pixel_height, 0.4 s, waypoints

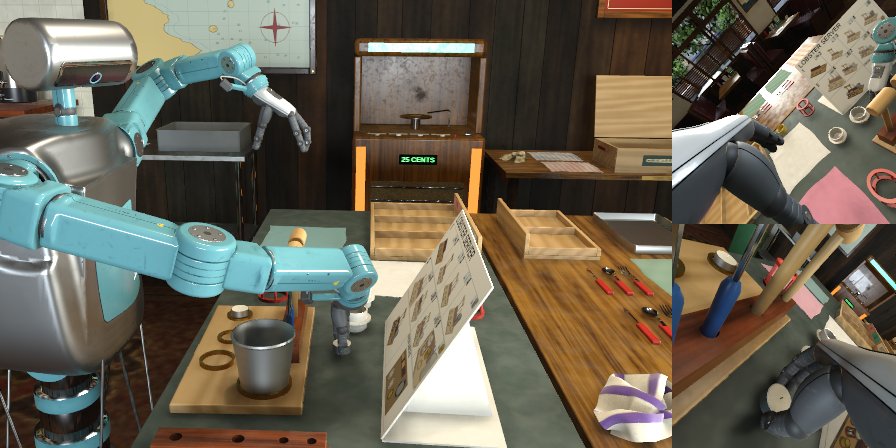R 15 583 1132, 1 100 0, -5 0 100, 33, tips 15 21 125, 21 69 125, 4 70 126. L -131 248 1484, 0 100 0, -99 0 16, 96, tips 15 12 123, 21 -106 124, 4 -106 125. Base. Camera 601, 0 28 96, 100 -1 0

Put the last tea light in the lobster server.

R341340021500500500484t500510499i499493499m500498499 B500500500
